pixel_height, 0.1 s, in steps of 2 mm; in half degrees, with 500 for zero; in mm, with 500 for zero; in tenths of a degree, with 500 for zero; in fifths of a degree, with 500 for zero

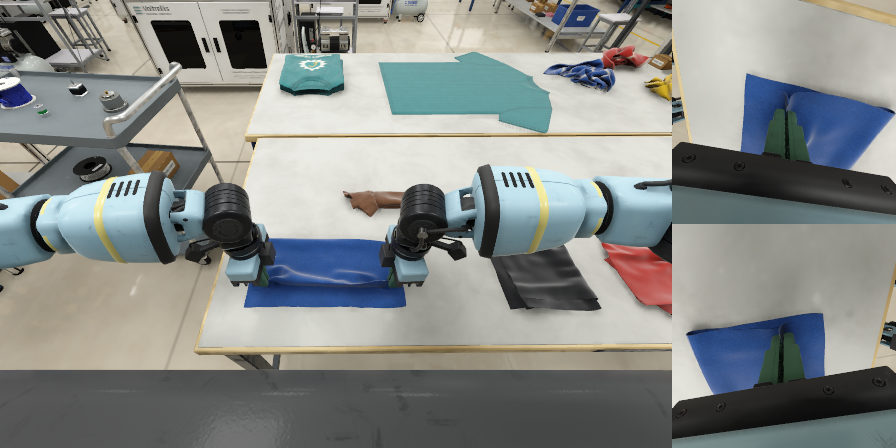R 124 519 252, -5 100 -6, 7 -6 -100, 3. L -157 517 253, 5 100 -5, 0 5 100, 2. Base. Head 0 52. Camera 1362, 0 79 62, 100 0 0

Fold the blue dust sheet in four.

R394276426487499501497 L261275427486501499498 B500500500 E500500
